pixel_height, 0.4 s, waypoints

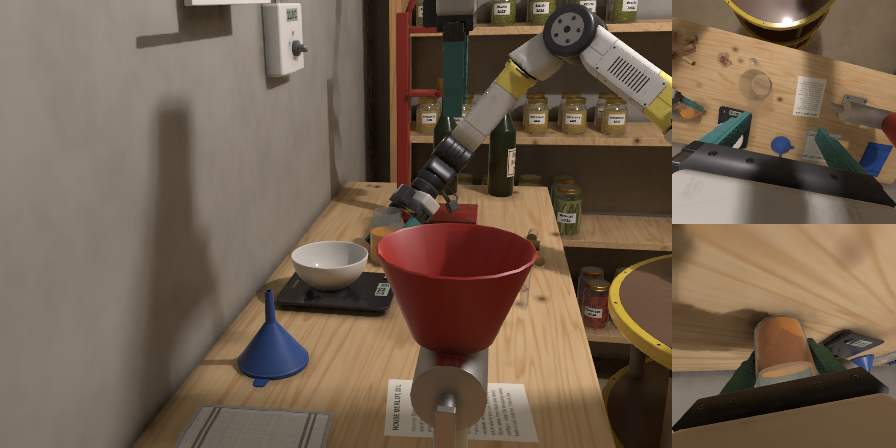R 84 511 1391, -64 69 -33, 45 0 -89, 75. L 163 136 945, 0 100 0, -22 0 -98, 110. Camera 548, -1 31 95, 100 3 0

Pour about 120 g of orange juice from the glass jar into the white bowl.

R381243040501501500490 L454100412
